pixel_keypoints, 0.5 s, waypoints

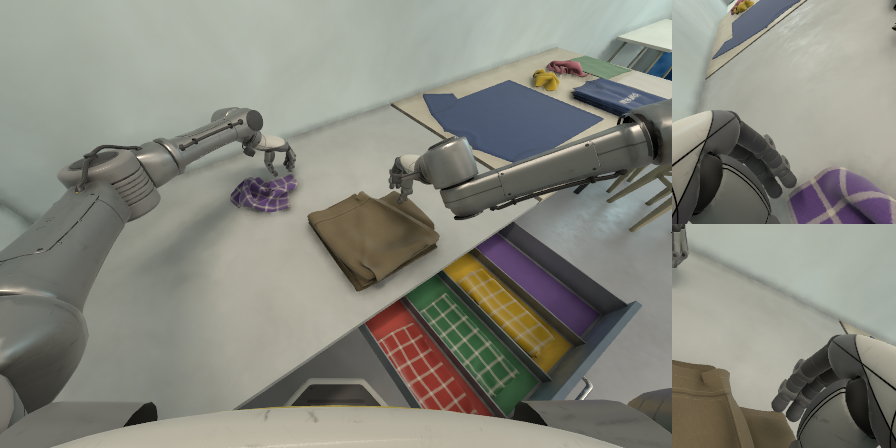R 167 -87 679, -5 55 83, -10 -83 55, 36, tips 14 24 134, 24 76 136, 7 77 135, -11 78 131. L -186 -187 870, 2 61 79, -81 47 -34, 34, tips 14 -26 134, 25 -76 135, 7 -76 135, -11 -76 131. Base. Head 0 52. Camera 1415, 0 -62 -79

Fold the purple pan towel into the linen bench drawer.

R573400500563465497558437504t500500500m500500500 L442386528443433527454426522t500500500i500500500m500500500 B500500500
